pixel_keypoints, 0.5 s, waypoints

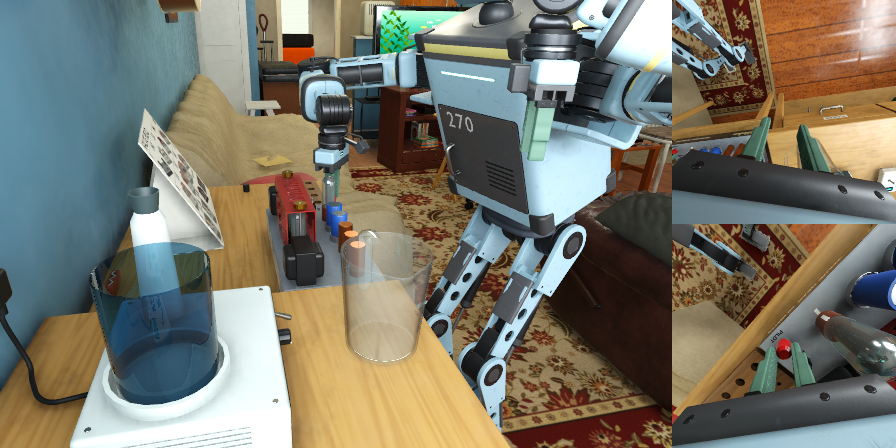R -10 -76 1161, -1 92 40, -36 37 -86, 21. L 281 -109 660, -1 92 40, -15 39 -91, 38. Base. Camera 496, 1 -92 -40

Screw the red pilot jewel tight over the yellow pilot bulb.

R496384500500452493490456507 L710253500 B500500500
